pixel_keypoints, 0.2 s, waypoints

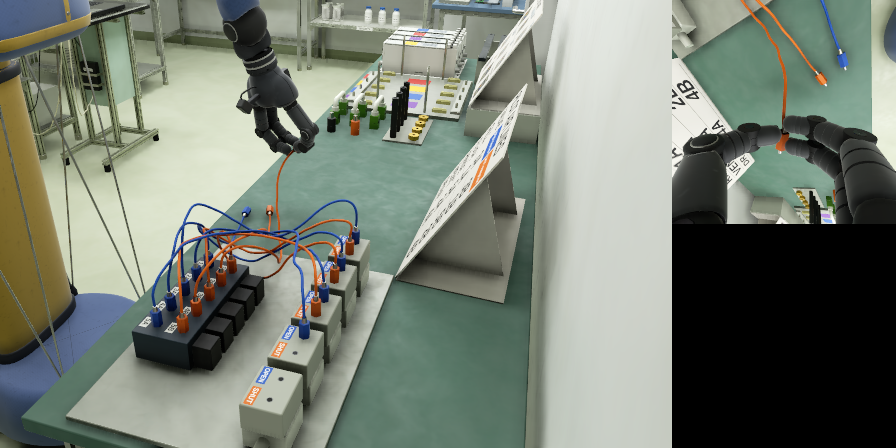R -81 -149 1208, 30 77 57, -73 -20 65, 2, tips 0 -15 160, 15 8 160, -15 12 161. Camera 622, 2 -87 -49

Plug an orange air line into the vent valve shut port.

R428301462459381466455377465t500515491i500490494m500486493
